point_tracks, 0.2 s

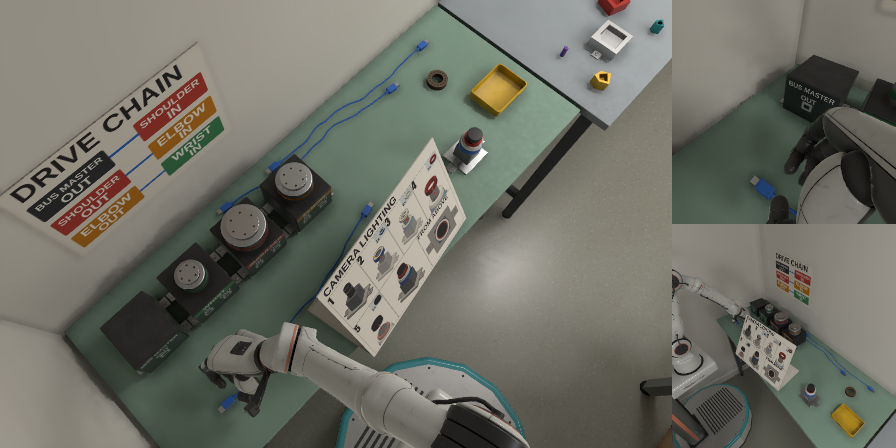R -226 369 1141, -10 71 69, -87 -40 29, 17, tips 25 40 155, 24 94 157, 9 62 105, -14 57 94, -30 55 85. Base. Camera 1245, -1 -34 -94
0: (229.7, 362.3, 1.058)
1: (238.9, 395.4, 1.135)
2: (225.3, 387.2, 1.146)
3: (0.025, 0.040, 0.155)
4: (0.024, 0.094, 0.157)
5: (0.009, 0.062, 0.105)
6: (-0.014, 0.057, 0.094)
7: (-0.030, 0.055, 0.085)
base: (0.000, 0.000, 0.000)

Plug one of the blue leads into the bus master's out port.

0: (233.2, 360.7, 1.065)
1: (239.0, 395.0, 1.141)
2: (224.9, 387.2, 1.149)
4: (0.024, 0.093, 0.157)
5: (0.008, 0.062, 0.105)
